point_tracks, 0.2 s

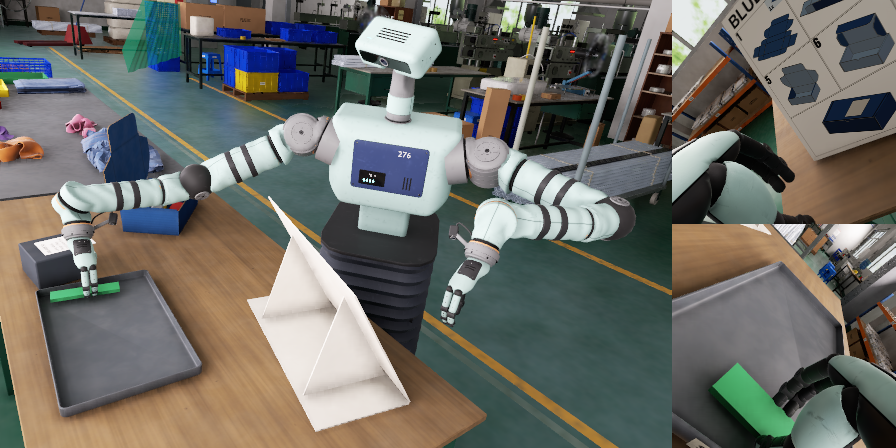R -558 145 1117, -10 91 41, 44 41 -80, 27, tips 13 20 104, 18 59 105, 4 60 105. L 226 175 949, -10 91 40, 57 -28 78, 32, tips 12 -17 104, 18 -61 105, 4 -62 105. Base. Camera 1462, 10 -91 -40
0: (84.3, 239.8, 1.068)
1: (89.7, 281.6, 1.136)
2: (90.6, 292.1, 1.098)
3: (0.013, 0.020, 0.104)
4: (0.018, 0.059, 0.105)
5: (0.004, 0.060, 0.105)
10: (464.5, 259.0, 0.901)
11: (456.8, 307.9, 0.970)
12: (446.6, 319.3, 0.929)
13: (0.012, -0.017, 0.104)
14: (0.018, -0.061, 0.105)
15: (0.004, -0.062, 0.105)
base: (0.000, 0.000, 0.000)

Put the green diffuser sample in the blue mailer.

0: (83.4, 233.3, 1.061)
1: (89.1, 277.3, 1.123)
2: (89.7, 284.5, 1.097)
3: (0.015, 0.035, 0.100)
4: (0.018, 0.049, 0.102)
5: (0.004, 0.054, 0.103)
10: (464.5, 258.9, 0.901)
11: (456.8, 307.9, 0.970)
12: (446.6, 319.2, 0.929)
13: (0.013, -0.017, 0.104)
14: (0.017, -0.062, 0.105)
